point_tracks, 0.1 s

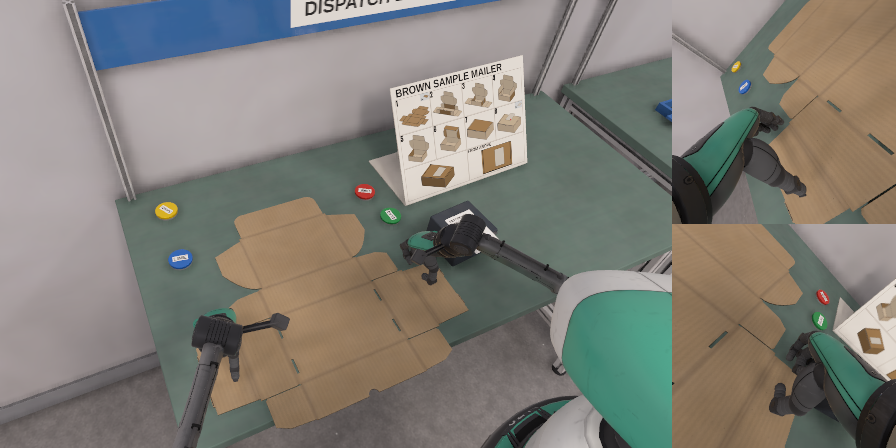R 186 110 1179, -1 74 67, -51 -58 64, 25, tips 16 19 106, 16 74 108, 6 44 74, -10 40 66, -21 39 59. L -205 244 998, -3 73 68, 29 65 -70, 96, tips 15 10 124, 21 -105 125, 4 -103 126, -12 -105 122, -28 -102 104. Base. Camera 1834, 7 -67 -74
0: (422.5, 232.8, 1.099)
1: (422.2, 277.3, 1.165)
2: (410.3, 264.9, 1.194)
3: (0.016, 0.019, 0.106)
4: (0.016, 0.074, 0.108)
5: (0.006, 0.044, 0.074)
6: (-0.010, 0.040, 0.066)
7: (-0.021, 0.039, 0.059)
10: (222.4, 310.2, 0.916)
11: (234.3, 374.2, 0.957)
12: (225.2, 324.9, 1.038)
13: (0.015, 0.010, 0.124)
14: (0.021, -0.105, 0.125)
15: (0.004, -0.103, 0.126)
16: (-0.012, -0.105, 0.122)
17: (-0.028, -0.102, 0.104)
base: (0.000, 0.000, 0.000)

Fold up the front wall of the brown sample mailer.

0: (424.2, 240.0, 1.077)
1: (421.8, 283.2, 1.148)
2: (409.2, 270.0, 1.175)
3: (0.016, 0.019, 0.107)
6: (-0.010, 0.041, 0.067)
10: (230.4, 306.5, 0.918)
11: (237.8, 370.8, 0.959)
12: (234.9, 320.2, 1.041)
13: (0.015, 0.008, 0.124)
14: (0.021, -0.102, 0.125)
15: (0.004, -0.102, 0.126)
16: (-0.012, -0.103, 0.122)
17: (-0.028, -0.101, 0.104)
